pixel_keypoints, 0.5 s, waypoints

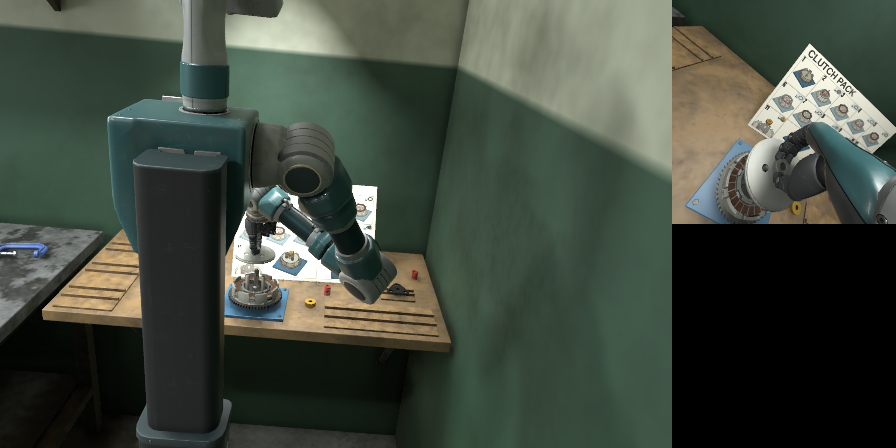R -213 62 1368, -8 92 38, -1 -38 92, 15, tips 13 33 124, 23 61 125, 7 64 125, -10 43 56, -22 42 51. Base. Camera 757, 9 -92 -38

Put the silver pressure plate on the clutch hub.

R418470501416536506417530496t501517494i499494498m500490496r500500500l501500500 B499495494
